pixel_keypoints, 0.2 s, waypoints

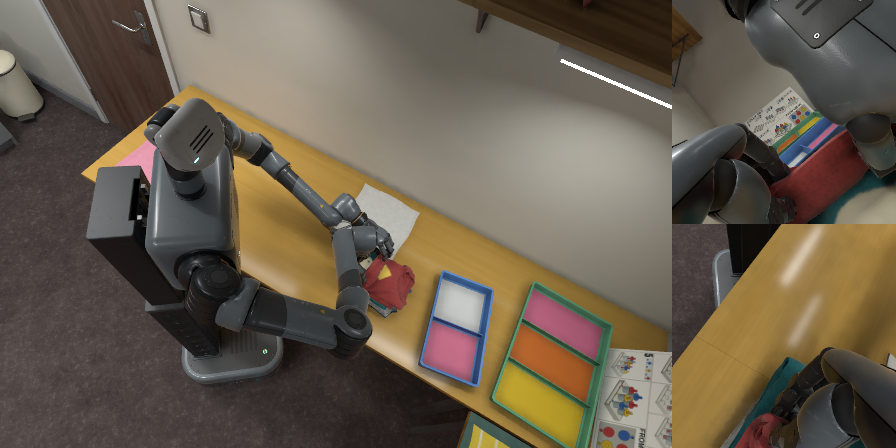R 83 185 1284, 42 74 52, -69 -11 72, 3, tips 15 37 124, 24 56 125, 6 57 125, -13 50 120. L 159 109 1338, 33 72 62, -74 -22 64, 5, tips 16 -41 121, 25 -63 126, 6 -63 126, -13 -53 121. Base. Camera 2115, 11 -50 -86

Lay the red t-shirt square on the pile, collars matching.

R508541497525579498517576503t501496500i501505500m500504500r499512501 L533507498540541497544543502t501507501i499501498m500501497r499491500 B500500500
